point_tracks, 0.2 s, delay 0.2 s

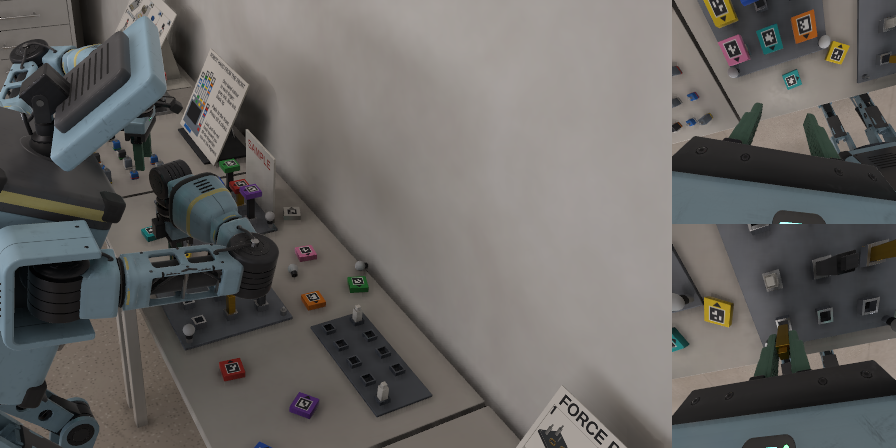R -355 80 1718, -6 83 55, 47 51 -72, 15. L -460 -156 1844, -6 84 54, -3 54 -84, 58. Base. Camera 1114, 6 -83 -55
0: (172.6, 213.8, 1.652)
1: (173.0, 254.8, 1.731)
2: (178.1, 263.4, 1.706)
10: (138.4, 111.7, 1.778)
11: (138.5, 165.6, 1.811)
12: (146.3, 150.0, 1.876)
base: (0.000, 0.000, 0.000)

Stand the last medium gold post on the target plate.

0: (172.3, 215.4, 1.656)
1: (173.1, 256.7, 1.733)
2: (177.4, 264.1, 1.711)
10: (138.4, 111.7, 1.778)
11: (138.5, 165.5, 1.811)
12: (146.3, 150.0, 1.876)
